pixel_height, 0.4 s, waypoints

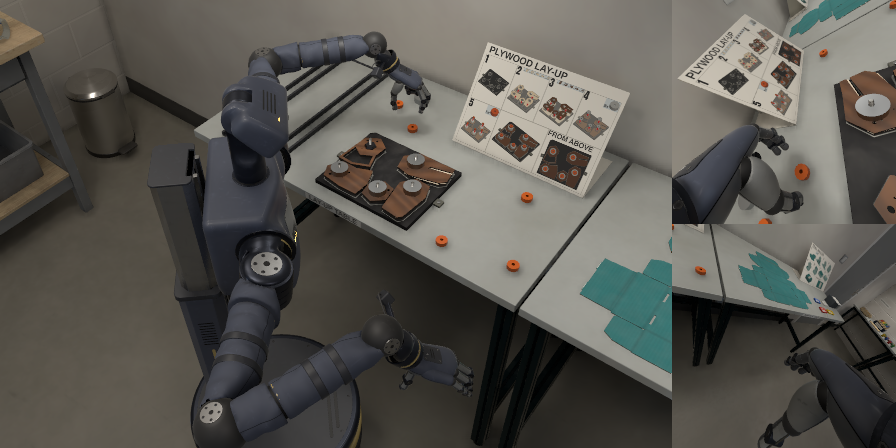R 140 1195 719, 0 100 0, 100 0 8, 96, tips 15 -12 123, 21 106 124, 4 106 125, -13 107 122, -28 104 102. L 162 1253 1687, -1 100 -1, -99 0 14, 62, tips 15 -8 125, 24 -85 125, 6 -86 126, -10 -40 66, -21 -40 59. Base. Camera 1351, -3 72 69, 100 4 0

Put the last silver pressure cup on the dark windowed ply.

R433381155t500500500i500500500r500500500 L421080089501449500500t500500500m500500500r500500500l500500500 B500500500
